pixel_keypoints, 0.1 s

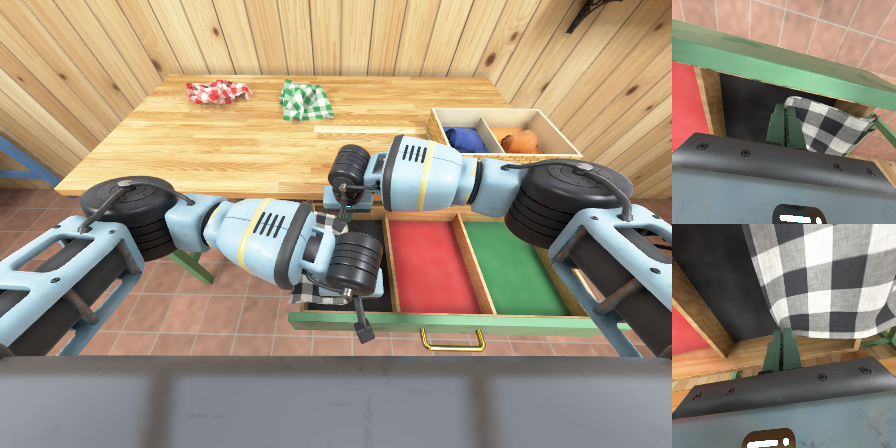R 28 -18 618, 1 41 91, -100 -1 1, 2. L 27 155 498, 0 47 88, -100 -2 1, 3. Base. Head 0 55. Camera 1246, 0 -57 -82

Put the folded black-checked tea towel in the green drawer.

R514458511514491510509491510 L517584516510604513517603513
